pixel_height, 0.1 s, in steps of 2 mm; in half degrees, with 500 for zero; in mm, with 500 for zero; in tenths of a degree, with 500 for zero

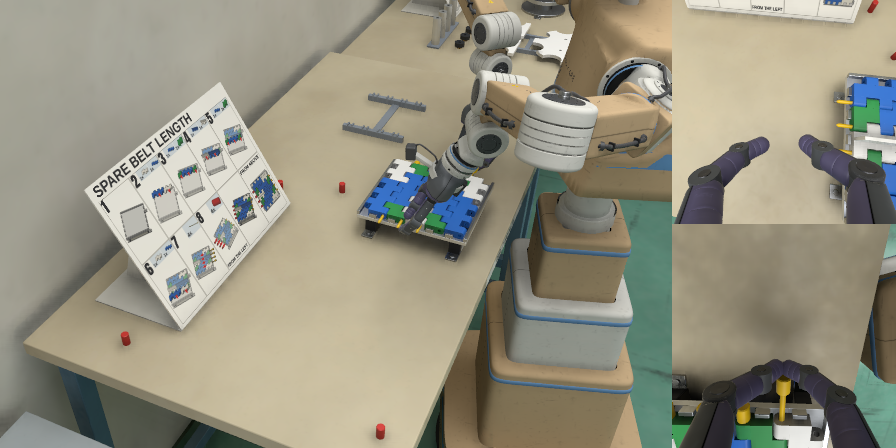R 311 909 1390, 0 100 -2, 91 0 -41, 0, tips 0 -8 146, 0 4 147. L 129 826 1077, -48 87 13, 25 0 97, 28, tips 0 22 146, 0 -22 146. Base. Camera 1830, 0 61 79, 100 0 0

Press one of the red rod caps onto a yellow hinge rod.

R475164461500500500500t500507497i500490495 L407219502500500500501t500500500i500500500 B500500500
